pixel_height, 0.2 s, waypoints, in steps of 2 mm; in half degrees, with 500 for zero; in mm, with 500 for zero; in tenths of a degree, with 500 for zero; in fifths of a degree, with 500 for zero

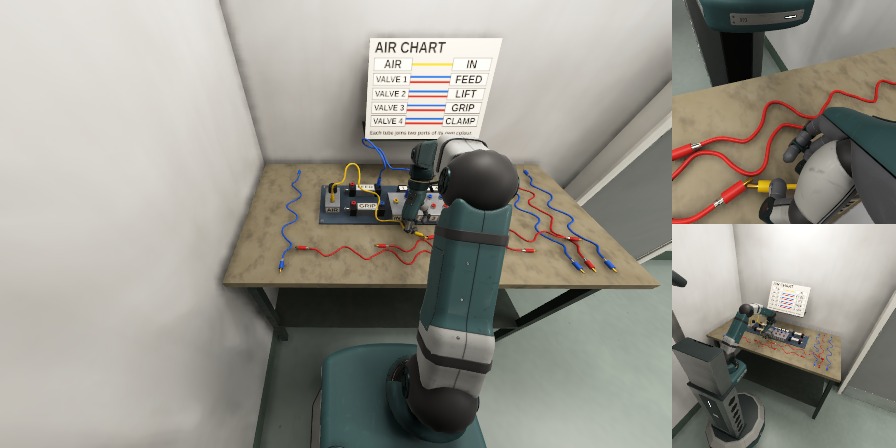R 283 574 492, 47 88 -8, -74 34 -58, 13, tips 17 28 106, 18 67 108, 6 44 74. Base. Head 0 49. Camera 1473, 0 75 66, 100 0 0

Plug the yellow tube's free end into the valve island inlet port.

R417226446486479514499t500500500i500500500m500499500 B500500500 E500500
